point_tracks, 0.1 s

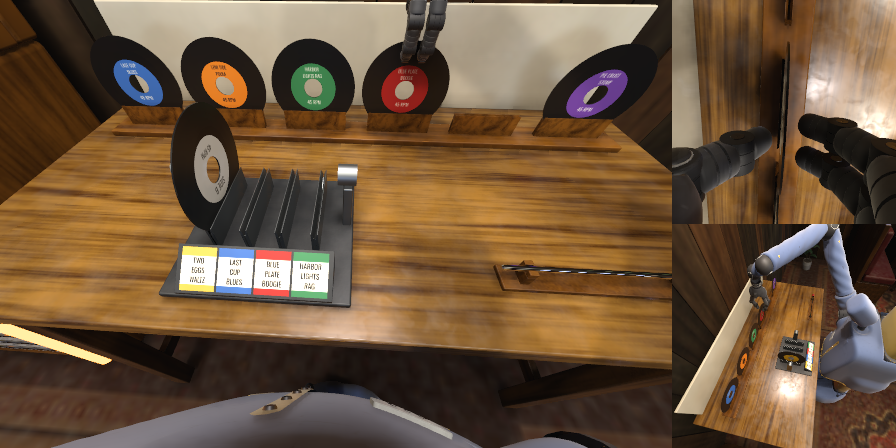R 143 -327 470, 1 64 77, -6 77 -64, 22, tips 0 -23 176, 15 22 178, -15 22 178. Base. Head 8 50. Camera 1116, 0 -64 -77
0: (431.6, -50.7, 0.378)
1: (411.5, 41.2, 0.484)
2: (414.6, 48.7, 0.457)
3: (0.000, -0.023, 0.176)
4: (0.015, 0.022, 0.178)
5: (-0.015, 0.022, 0.178)
base: (0.000, 0.000, 0.000)
head: (0.141, 0.871)

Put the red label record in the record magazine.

0: (431.7, -50.9, 0.378)
1: (411.7, 41.5, 0.482)
2: (414.4, 48.1, 0.458)
3: (0.000, -0.019, 0.176)
4: (0.015, 0.018, 0.178)
5: (-0.015, 0.018, 0.178)
